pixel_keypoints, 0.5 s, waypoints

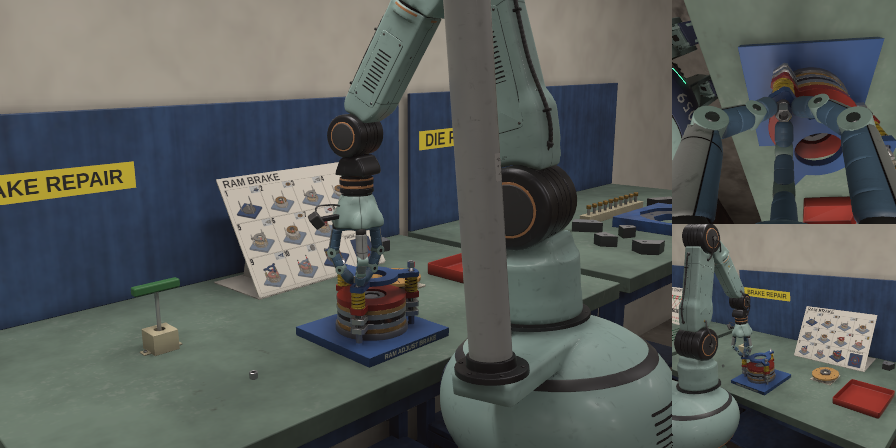R 40 92 1196, 3 98 22, -13 -21 97, 15, tips 0 -16 146, 14 8 146, -13 8 146. Base. Camera 491, -3 -98 -21

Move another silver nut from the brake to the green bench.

R520478501522578506521573494t500511496i486492493m514492493
